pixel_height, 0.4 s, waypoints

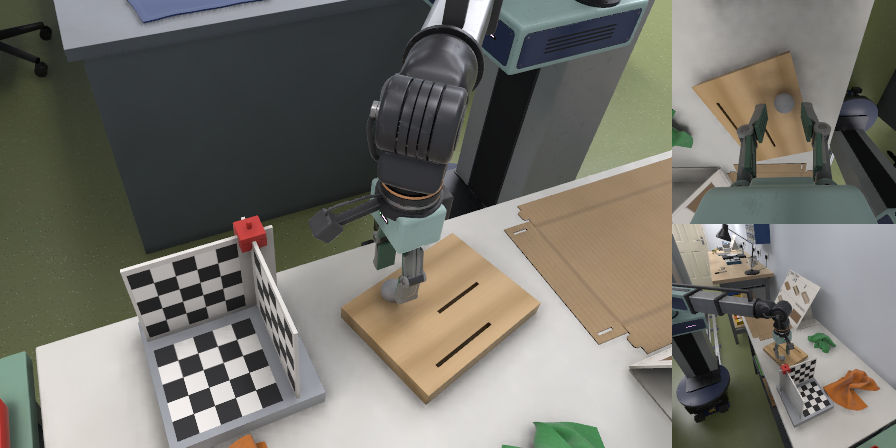R 86 548 429, 0 100 0, -41 0 91, 44. Camera 615, 2 73 68, 100 -3 0

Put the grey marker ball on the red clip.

R392285043499499500500
